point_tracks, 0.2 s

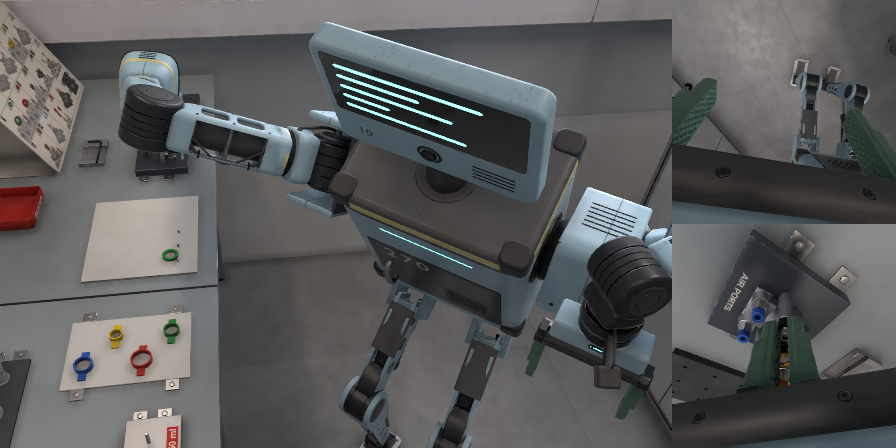R -419 -203 1513, -16 62 77, -57 58 -59, 9. L 318 215 838, -3 75 66, -85 -37 38, 110. Base. Camera 951, 3 -75 -66
0: (156.7, 99.4, 1.421)
1: (163.8, 135.1, 1.521)
2: (155.0, 141.1, 1.505)
10: (604.1, 327.3, 0.759)
11: (528.4, 363.0, 0.863)
12: (626.0, 409.0, 0.814)
base: (0.000, 0.000, 0.000)

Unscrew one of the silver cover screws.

0: (156.7, 98.9, 1.421)
1: (164.7, 132.3, 1.527)
2: (154.2, 143.0, 1.500)
10: (603.9, 327.5, 0.759)
11: (528.2, 363.1, 0.863)
12: (625.8, 409.1, 0.814)
